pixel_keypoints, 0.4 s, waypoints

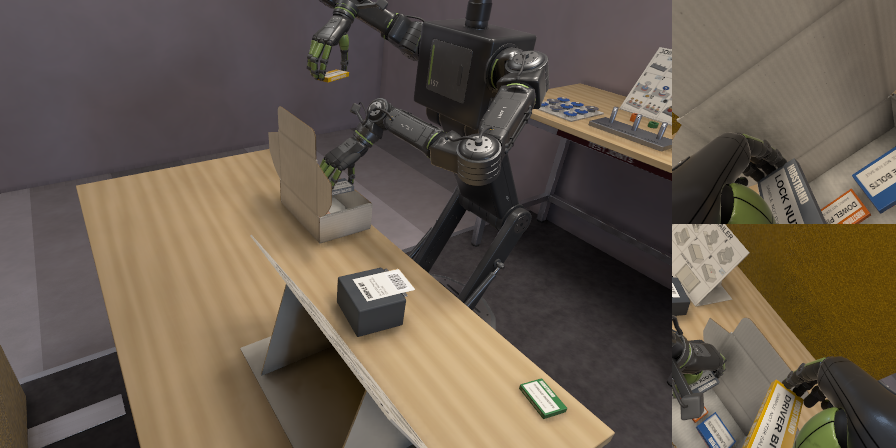R -9 -410 1267, -3 85 52, -63 39 -67, 85, tips 15 -1 125, 21 99 125, 4 99 125, -13 93 121, -28 93 108. L -1 -110 1277, -10 79 61, 89 -21 41, 80, tips 15 0 125, 21 -95 126, 4 -95 125, -12 -95 122, -27 -91 108. Base. Camera 729, 3 -85 -53

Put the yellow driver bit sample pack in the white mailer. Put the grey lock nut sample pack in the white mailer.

R497201500506267496485276504t500521500i500486502m500491501r500500500l501501500 L498385517508438515480448519t499481501i499509501m501506500r501503500l500498500 B500500500
